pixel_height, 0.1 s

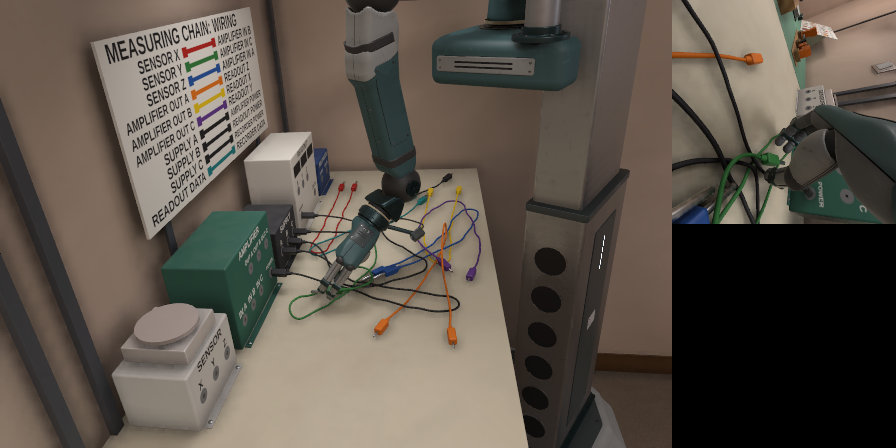R -53 541 837, -52 84 14, -43 -12 -89, 34, tips 15 23 125, 24 72 125, 6 72 126. Base. Camera 567, -4 44 90, 100 9 0

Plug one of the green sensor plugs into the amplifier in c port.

R334288017500500500498t501502500i500499500m500500500 B500500500
